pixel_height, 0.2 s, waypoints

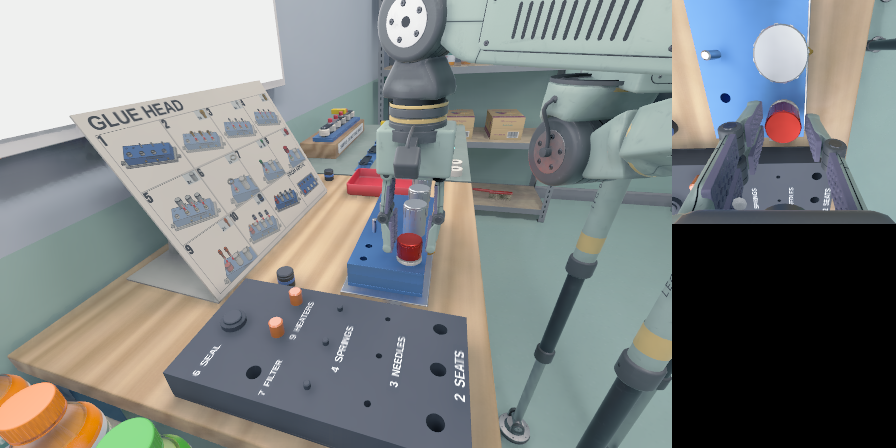R 88 227 369, 0 100 0, 94 0 -33, 41. Base. Camera 277, -3 48 88, 100 6 0

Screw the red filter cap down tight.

R410234051500440500500 B500500500
